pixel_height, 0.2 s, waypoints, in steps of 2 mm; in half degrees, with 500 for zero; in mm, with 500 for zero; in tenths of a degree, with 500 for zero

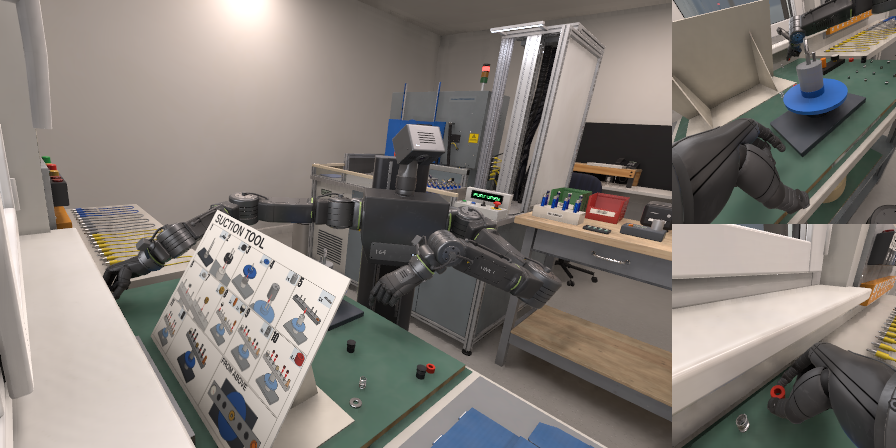R -499 423 725, -23 77 -60, -93 0 36, 7, tips 13 24 104, 13 52 105, 5 37 60, -8 34 54, -17 33 48. L 151 406 786, -17 92 35, 89 0 45, 38, tips 13 -5 105, 13 -73 105, 5 -37 62, -9 -34 55, -18 -32 50. Base. Camera 1273, 2 27 96, 100 -8 0

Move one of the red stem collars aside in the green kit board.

R118294430500465500497t500503499i500497500m500500501r500500500l500500500 L382299433500500500501t500501500i499500500m500500500r500500500l500500500 B500500501
